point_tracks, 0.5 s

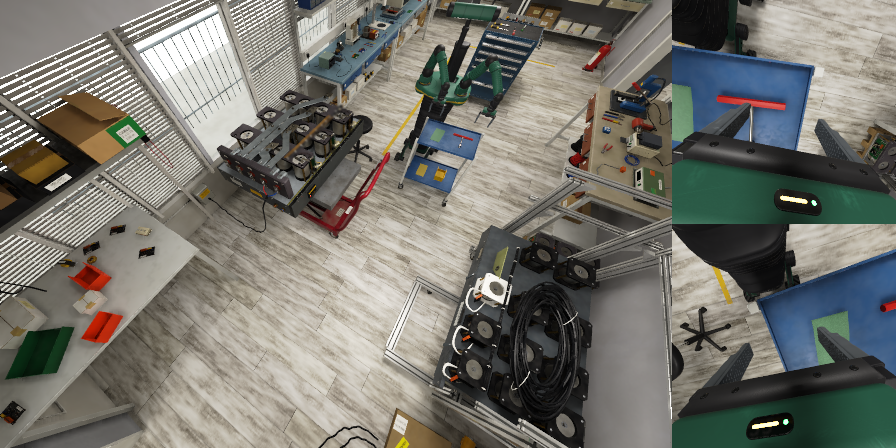R 1019 -1145 2300, 2 48 88, 84 47 -28, 110. L 1408 -968 2163, 2 48 88, 84 47 -28, 110. Base. Camera 2426, -2 -48 -88
0: (438.7, 100.3, 2.195)
1: (428.2, 109.4, 2.318)
2: (440.3, 113.6, 2.282)
10: (488.0, 111.4, 2.058)
11: (487.7, 125.1, 2.145)
12: (474.0, 120.4, 2.181)
base: (0.000, 0.000, 0.000)

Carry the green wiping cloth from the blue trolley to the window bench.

0: (439.0, 100.3, 2.194)
1: (428.4, 109.4, 2.317)
2: (440.5, 113.7, 2.282)
10: (488.2, 111.6, 2.057)
11: (487.9, 125.4, 2.145)
12: (474.2, 120.6, 2.181)
base: (-0.019, 0.091, -0.002)
